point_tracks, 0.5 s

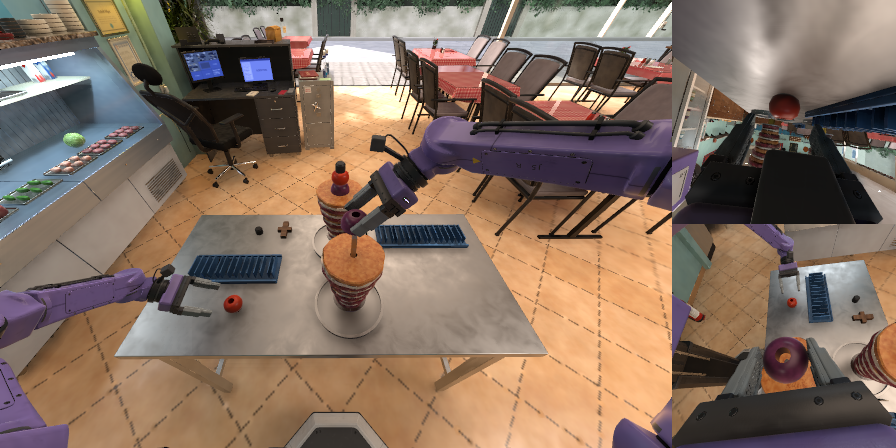R 41 -13 472, -70 58 42, -15 -69 70, 61. L -387 233 695, 84 33 44, -10 -70 71, 78. Base. Head 0 45. Camera 719, 0 -71 -70
0: (401.5, 179.2, 0.421)
1: (358.9, 230.7, 0.443)
2: (350.9, 204.6, 0.501)
10: (165.3, 290.5, 0.643)
11: (214.9, 283.9, 0.730)
12: (205.5, 313.7, 0.660)
base: (0.000, 0.000, 0.000)
head: (0.002, 0.781)

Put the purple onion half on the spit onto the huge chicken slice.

0: (399.8, 190.5, 0.440)
1: (358.7, 238.2, 0.464)
2: (351.5, 214.0, 0.517)
10: (165.3, 290.4, 0.643)
11: (215.0, 283.9, 0.730)
12: (205.5, 313.7, 0.660)
